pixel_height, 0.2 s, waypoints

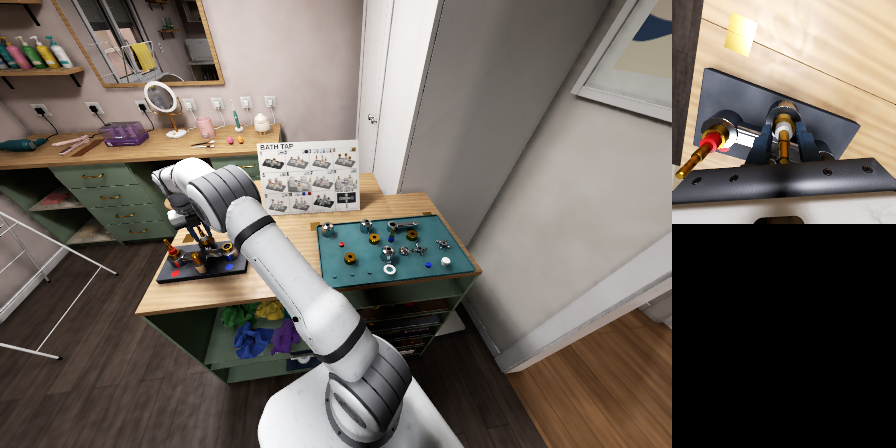R -462 569 557, 1 100 0, 82 -1 57, 30. Base. Head -31 43. Camera 657, 0 68 74, 100 0 0

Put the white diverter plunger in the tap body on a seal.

R202235089500500500505 B500500500 E501500
